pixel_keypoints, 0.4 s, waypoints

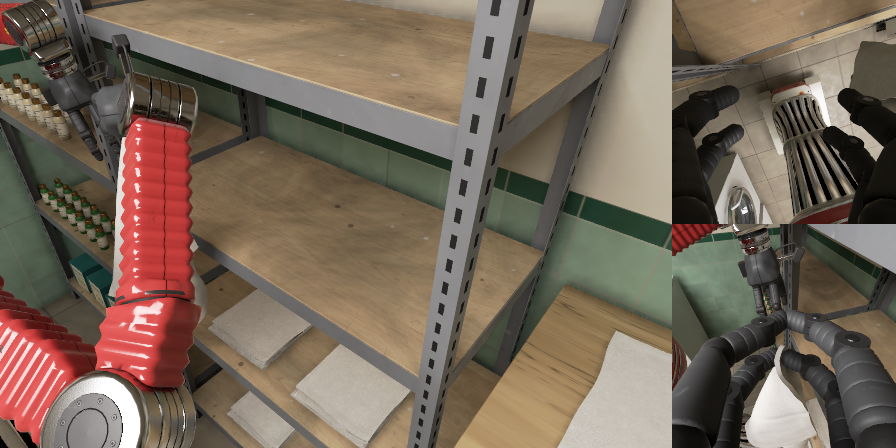R -324 -179 729, -52 -22 82, 84 -32 45, 0, tips 18 -2 147, 18 7 148, -18 4 145, -18 -9 149. L -476 -166 977, 21 76 61, 51 45 -73, 78, tips 18 51 147, 18 -44 147, -18 -44 147, -18 44 147. Camera 1580, 0 -82 -58

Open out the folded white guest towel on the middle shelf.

R315374596280378566291373569t500531477i500456464m500460469r500547464 L231299509269387515270369496t500486500i500519500m500519500r500481500
